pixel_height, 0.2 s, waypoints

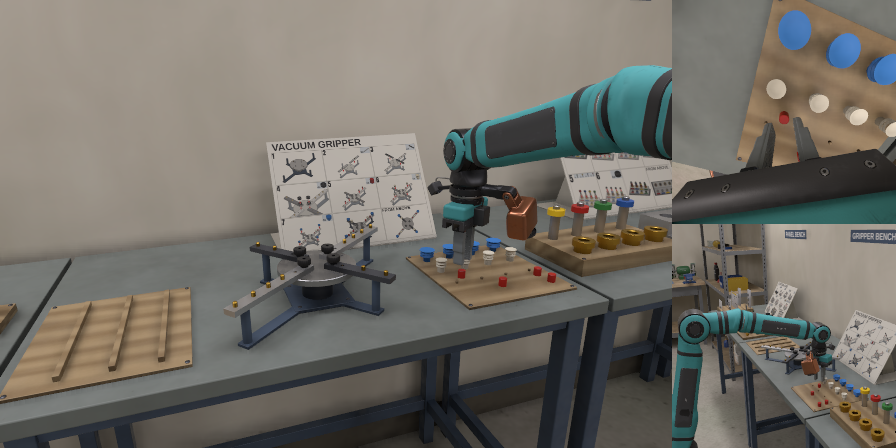R 258 364 894, 0 100 0, 65 0 76, 26. Camera 412, -1 30 95, 100 2 0

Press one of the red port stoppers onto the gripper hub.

R461255048
